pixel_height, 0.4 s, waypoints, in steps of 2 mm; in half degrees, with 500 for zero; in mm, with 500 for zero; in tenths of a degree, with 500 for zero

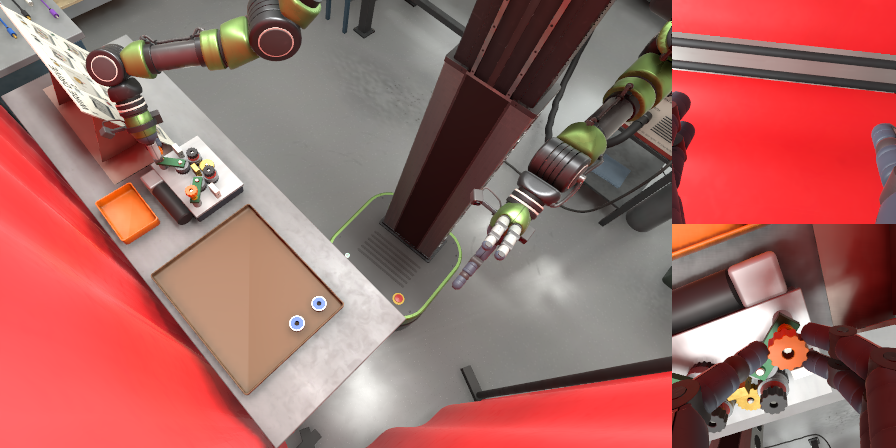R -388 888 610, -3 100 6, -48 -7 87, 23, tips 0 -20 145, 12 21 146, -12 21 147. L 276 641 236, -66 -7 -75, -5 100 -5, 126, tips 0 75 145, 12 -74 147, -12 -74 147. Base. Camera 1857, 6 90 43, 100 -7 0

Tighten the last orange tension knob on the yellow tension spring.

R155150484500394500506t500497500i500502500m500502500 L474265608500500500500i500500500m500500500 B500500500
